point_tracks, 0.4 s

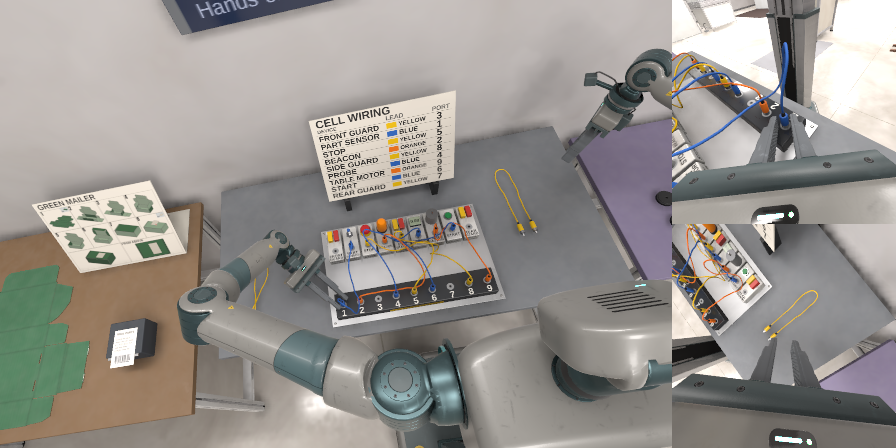R 632 -189 1024, -13 53 84, 64 -61 48, 26. L 12 230 1139, 74 66 15, -60 75 -29, 23. Base. Camera 1163, -15 -46 -88
0: (601.7, 118.9, 0.923)
1: (566.8, 157.2, 1.013)
2: (572.7, 148.2, 1.035)
10: (309.0, 274.4, 1.121)
11: (334.7, 305.8, 1.133)
12: (343.4, 294.1, 1.145)
base: (0.000, 0.000, 0.000)

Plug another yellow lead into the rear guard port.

0: (560.2, 136.6, 1.013)
1: (539.5, 176.8, 1.083)
2: (549.8, 171.9, 1.101)
10: (306.1, 272.1, 1.115)
11: (332.0, 303.6, 1.128)
12: (340.7, 291.8, 1.140)
